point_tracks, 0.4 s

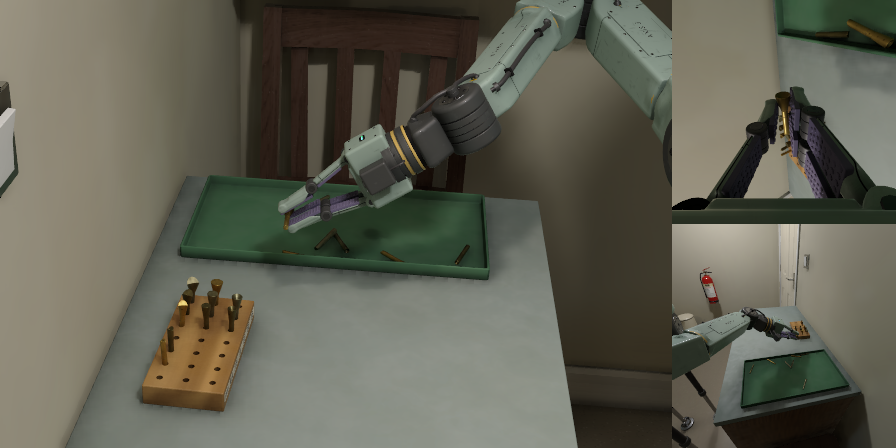R -52 -17 1431, -87 46 17, 49 81 32, 11. Base. Camera 790, 4 -87 -49
0: (376.9, 165.5, 1.411)
1: (288.4, 199.9, 1.426)
2: (300.6, 219.5, 1.436)
base: (0.000, 0.000, 0.000)

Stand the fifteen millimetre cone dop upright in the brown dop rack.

0: (367.1, 177.7, 1.403)
1: (277.7, 213.2, 1.402)
2: (284.1, 224.8, 1.414)
